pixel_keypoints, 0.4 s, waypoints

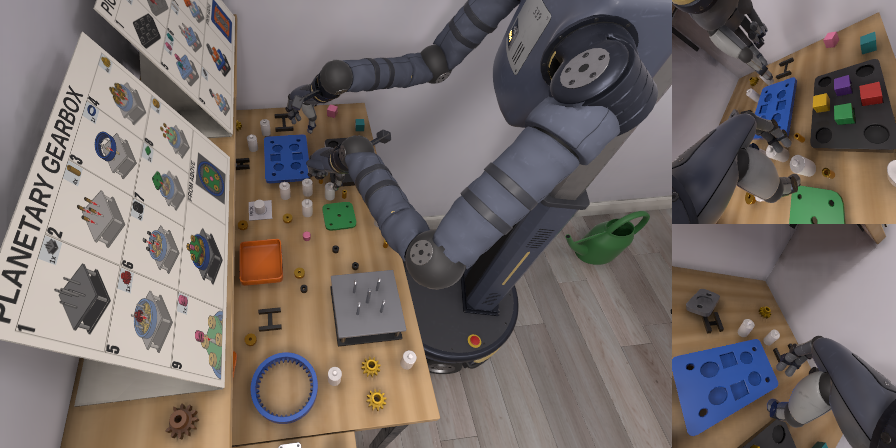R -89 -270 1132, -3 56 83, -70 -60 39, 40, tips 15 19 124, 24 74 126, 6 74 125, -10 40 66, -21 39 59. L -17 -114 1091, -3 56 83, 63 65 -42, 38, tips 15 -20 124, 24 -74 125, 6 -74 125, -10 -40 66, -21 -39 60. Base. Camera 1710, 3 -56 -83

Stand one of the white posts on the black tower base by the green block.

R464293500473356501460341499t500500500i500500500m500499500r500500500l500500500 L494396525498451526488436520t500492500i500507500m500509500r500500499l500500500 B500500500
